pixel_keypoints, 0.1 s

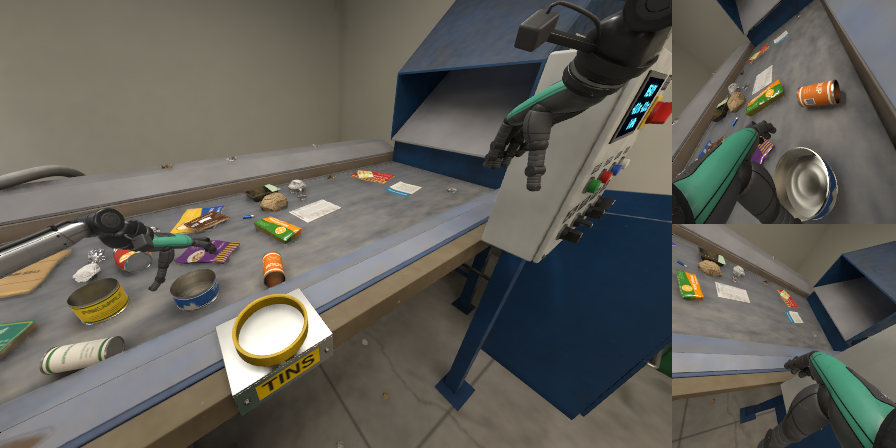R 292 -88 382, 1 87 49, 6 -49 87, 96, tips 15 -12 123, 21 106 124, 4 106 125, -13 107 122, -28 104 102. L -394 125 606, 0 87 50, -47 44 -77, 96, tips 15 35 108, 21 -128 109, 4 -127 111, -13 -126 109, -30 -119 90. Base. Camera 504, -1 -87 -50

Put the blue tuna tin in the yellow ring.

R703296500 L337511500t500501499i500498498m500497497r500494495l500496496 B500500500
